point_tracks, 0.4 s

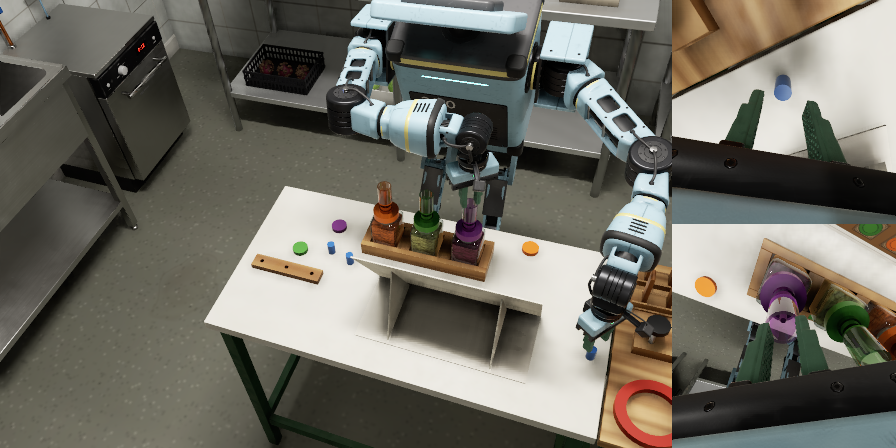R 323 -57 1580, 11 66 74, -96 26 -9, 23. L 585 262 1476, 12 66 74, -85 45 -27, 39. Base. Camera 1410, -11 -66 -74
0: (471.5, 162.8, 1.490)
1: (477.8, 196.8, 1.582)
2: (460.7, 201.5, 1.578)
10: (605.4, 309.4, 1.387)
11: (585.4, 346.2, 1.468)
12: (605.1, 333.0, 1.484)
base: (0.000, 0.000, 0.000)

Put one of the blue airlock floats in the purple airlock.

0: (471.6, 160.0, 1.484)
1: (478.0, 194.3, 1.575)
2: (460.8, 199.0, 1.571)
10: (605.4, 309.5, 1.387)
11: (585.4, 346.2, 1.468)
12: (605.1, 333.0, 1.484)
